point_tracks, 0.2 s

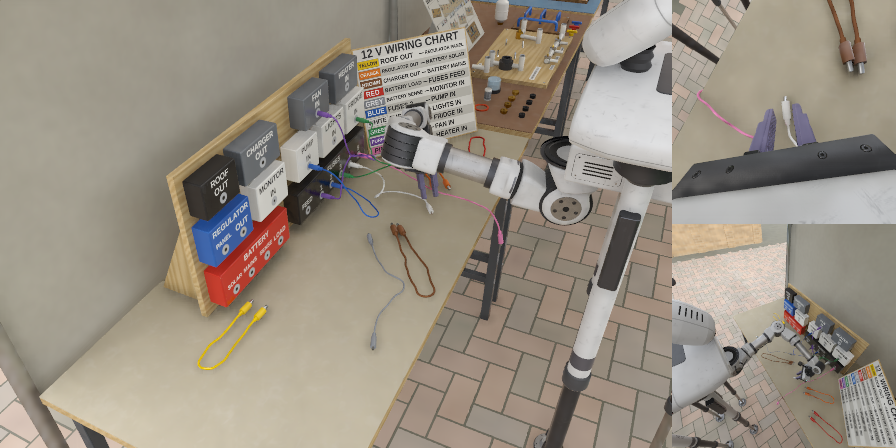R 266 -86 1728, 17 98 14, -97 19 -18, 24. Base. Camera 1051, -4 -79 -61
0: (422.3, 150.7, 1.711)
1: (435.8, 191.2, 1.732)
2: (421.2, 194.0, 1.724)
base: (0.000, 0.000, 0.000)

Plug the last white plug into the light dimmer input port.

0: (422.9, 152.4, 1.713)
1: (436.0, 193.0, 1.733)
2: (421.2, 195.6, 1.726)
